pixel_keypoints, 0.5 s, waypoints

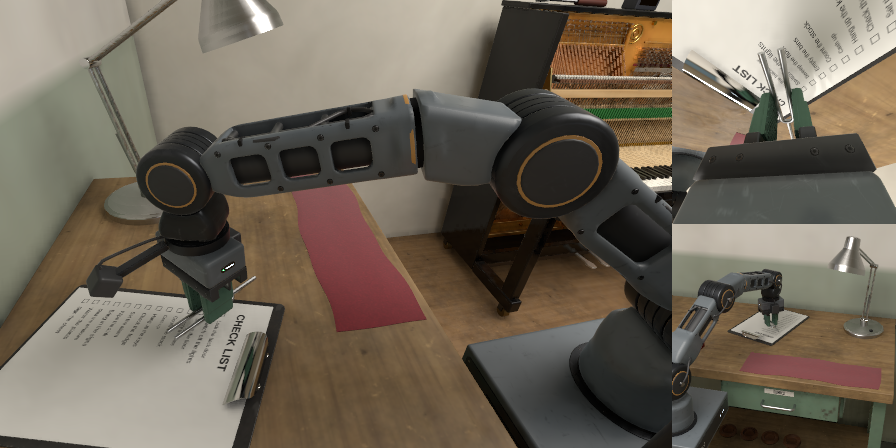R -163 101 469, -6 83 55, -80 -38 47, 21. Camera 412, 6 -83 -55

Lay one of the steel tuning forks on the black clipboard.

R323557443353678455333658446
